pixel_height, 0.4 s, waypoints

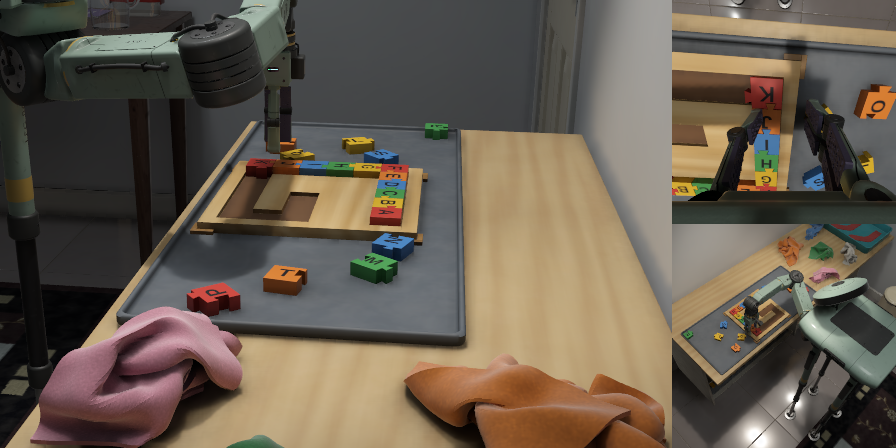R -93 446 1655, 0 100 0, 4 0 100, 55. Base. Camera 517, 0 34 94, 100 -1 0

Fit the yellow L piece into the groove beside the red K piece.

R337120071500470500499 B500500500
